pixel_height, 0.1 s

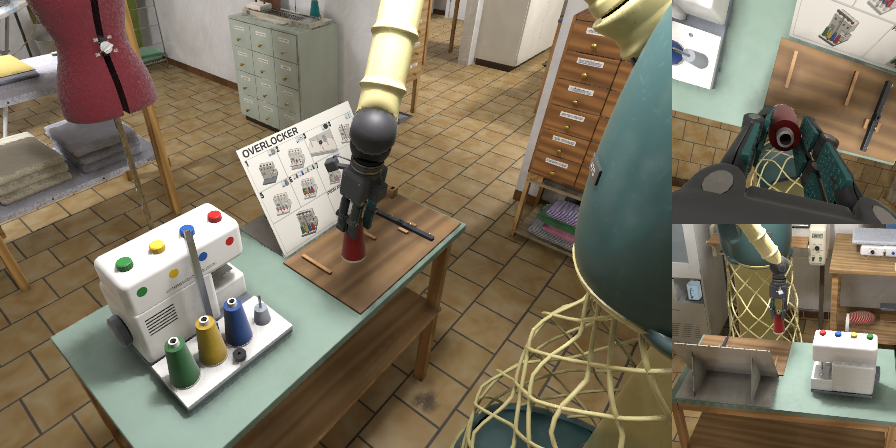R 38 587 771, -12 99 12, 68 -1 74, 36. Camera 794, 0 61 79, 100 0 0

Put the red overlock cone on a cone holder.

R335226220500500501490
